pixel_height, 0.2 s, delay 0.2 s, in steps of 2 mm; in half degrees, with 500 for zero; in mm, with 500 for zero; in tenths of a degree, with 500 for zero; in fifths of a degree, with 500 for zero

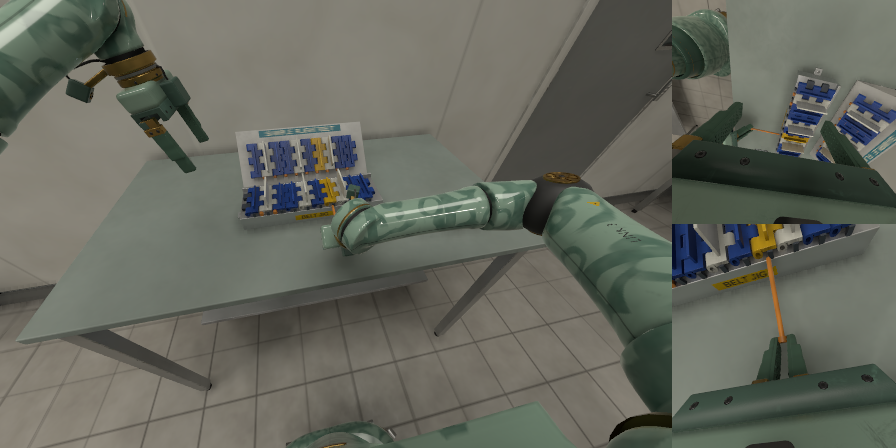R 14 438 371, -12 82 56, 98 1 19, 10. L -278 214 412, 20 98 4, -19 0 98, 110. Base. Head -11 46. Camera 1342, 0 72 70, 100 0 0

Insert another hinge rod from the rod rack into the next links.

R303244452500500500490 B500500500 E501500
